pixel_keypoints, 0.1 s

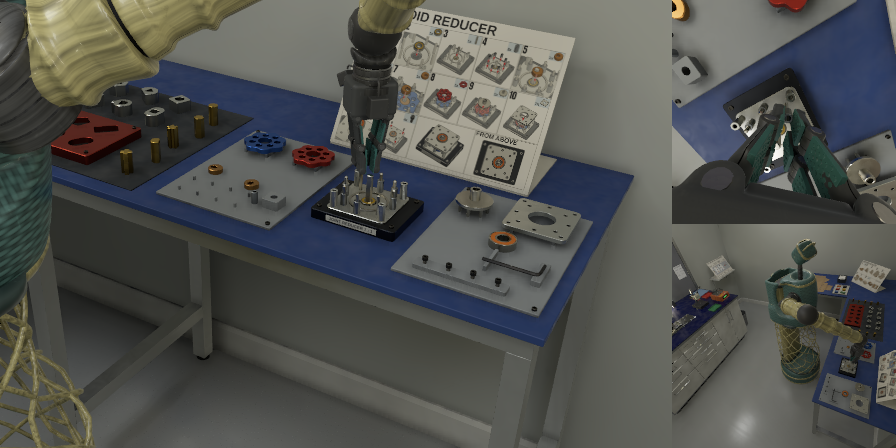R 51 -113 1477, -5 87 50, 96 -10 27, 11. Base. Camera 722, 5 -87 -50

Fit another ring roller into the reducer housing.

R533309502523407503534405501 B500500500
